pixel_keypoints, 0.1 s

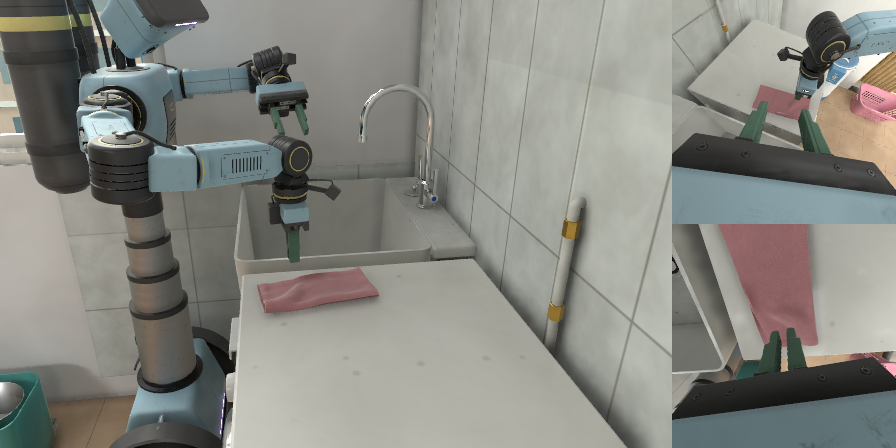R -87 62 1062, 1 92 40, 28 38 -88, 10. L -95 -208 1153, 31 84 -44, -94 18 -30, 44. Camera 1427, -1 -92 -40

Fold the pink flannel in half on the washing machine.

R436482514438558510440565518
